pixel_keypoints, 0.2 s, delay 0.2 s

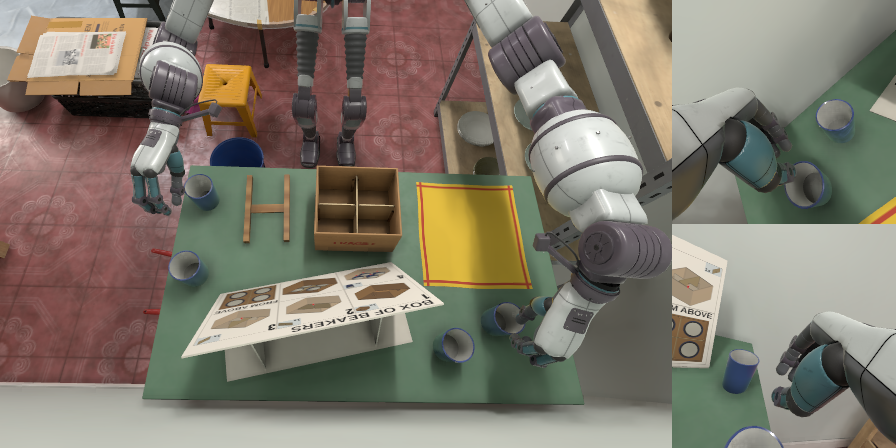R -373 -47 775, -2 82 58, -35 53 -77, 19, tips 21 38 153, 30 78 154, 6 78 154. L 369 209 688, -3 31 95, 23 -92 31, 19, tips 21 -38 153, 29 -78 155, 6 -77 155. Base. Camera 835, 4 -39 -92

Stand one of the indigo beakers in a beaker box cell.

R332468436354512472343528487t500500500m500500500 L714657542678644536677676534t500501500 B500500500
